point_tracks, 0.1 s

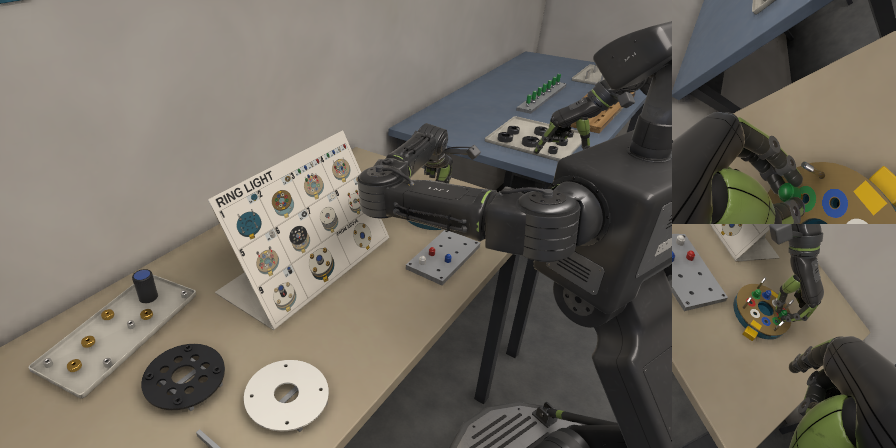R 568 -183 1291, 1 84 54, -98 -11 19, 72, tips 15 -12 123, 15 105 124, 7 44 75, -10 40 66, -21 39 60. L 289 -93 1420, 2 83 55, -39 51 -77, 8, tips 15 -34 124, 24 -56 125, 6 -58 125, -10 -43 56, -22 -42 51. Base. Camera 1614, -2 -83 -55
0: (571.9, 104.6, 1.226)
1: (579.7, 152.0, 1.282)
2: (541.3, 149.0, 1.299)
3: (0.015, -0.012, 0.123)
4: (0.015, 0.105, 0.124)
5: (0.007, 0.044, 0.075)
6: (-0.010, 0.040, 0.066)
7: (-0.021, 0.039, 0.060)
10: (443.5, 150.0, 1.354)
11: (438.1, 191.9, 1.409)
12: (440.4, 187.2, 1.431)
13: (0.015, -0.034, 0.124)
14: (0.024, -0.056, 0.125)
15: (0.006, -0.058, 0.125)
16: (-0.010, -0.043, 0.056)
17: (-0.022, -0.042, 0.051)
base: (0.000, 0.000, 0.000)

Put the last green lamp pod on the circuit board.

0: (571.9, 104.5, 1.226)
1: (579.8, 152.0, 1.283)
2: (541.3, 149.0, 1.300)
3: (0.016, -0.012, 0.123)
4: (0.015, 0.106, 0.124)
6: (-0.010, 0.040, 0.067)
7: (-0.021, 0.039, 0.059)
10: (443.3, 152.0, 1.357)
11: (438.2, 193.0, 1.415)
12: (439.9, 189.6, 1.430)
13: (0.015, -0.043, 0.122)
14: (0.023, -0.053, 0.124)
15: (0.006, -0.053, 0.122)
16: (-0.011, -0.043, 0.056)
17: (-0.021, -0.041, 0.051)
